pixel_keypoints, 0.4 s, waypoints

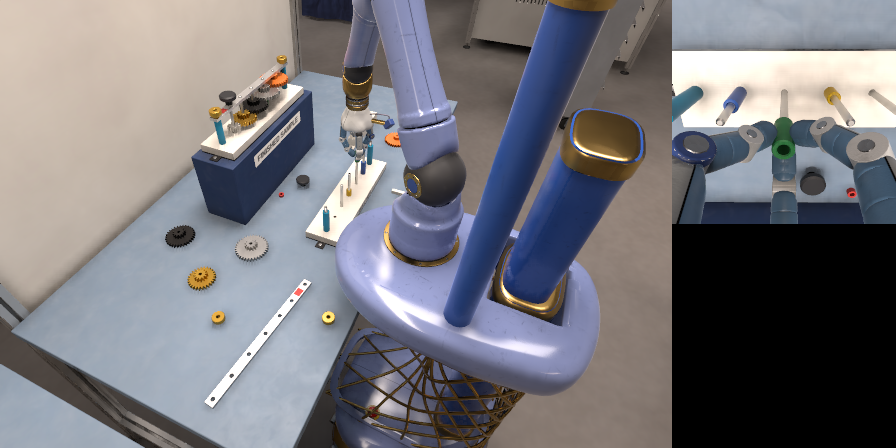R 60 -202 1158, 3 70 71, -81 43 -39, 10, tips 0 -14 146, 12 6 146, -10 6 146. Base. Camera 822, 0 -70 -71

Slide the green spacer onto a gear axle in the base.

R520349516523401513518406517t500510495i487491492m513492493 B500500500
